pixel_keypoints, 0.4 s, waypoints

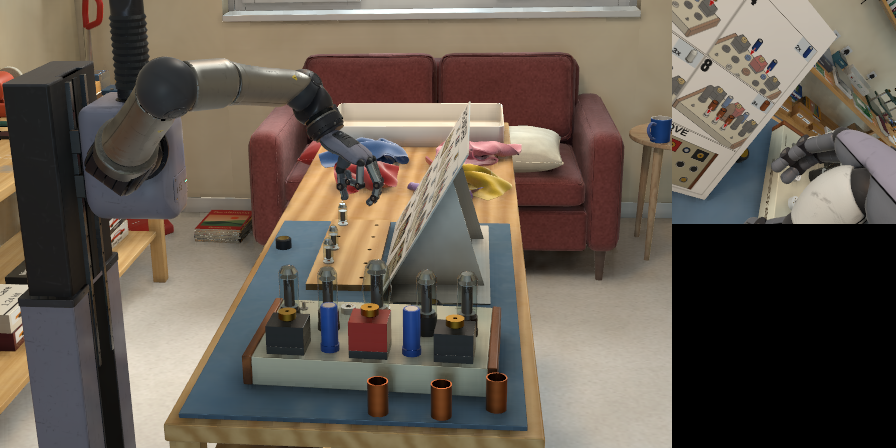R 38 -48 1798, 4 95 31, 83 14 -54, 41, tips 13 12 105, 20 66 105, 6 66 106, -8 34 55. Base. Camera 718, -3 -95 -31

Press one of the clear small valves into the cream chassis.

R493361568480455563511459570t500500500m500500500r500500500 B500500500
